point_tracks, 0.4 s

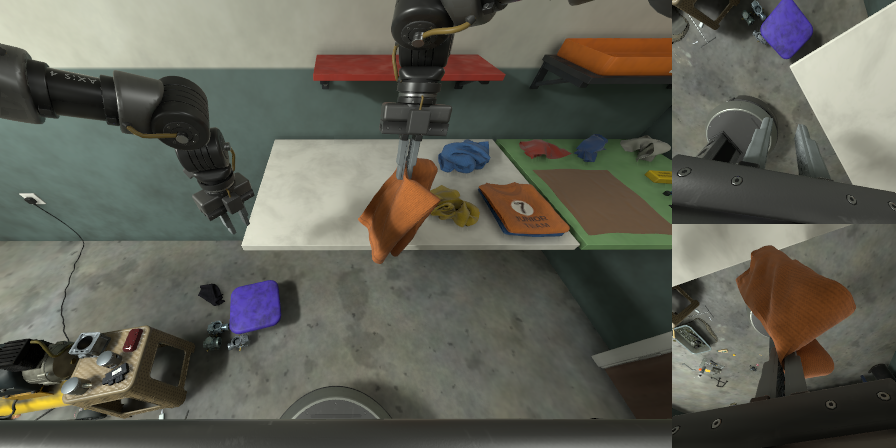R 133 -100 469, -3 88 48, 100 5 -3, 5. L -243 1 597, 0 66 75, 69 -55 48, 28. Base. Head 0 49. Camera 1393, 0 -66 -75
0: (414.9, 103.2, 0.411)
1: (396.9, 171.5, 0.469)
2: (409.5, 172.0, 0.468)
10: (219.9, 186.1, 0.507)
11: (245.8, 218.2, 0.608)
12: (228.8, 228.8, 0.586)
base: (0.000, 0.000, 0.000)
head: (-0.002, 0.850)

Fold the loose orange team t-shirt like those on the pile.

0: (423.3, 105.3, 0.401)
1: (414.4, 175.1, 0.460)
2: (424.0, 173.2, 0.462)
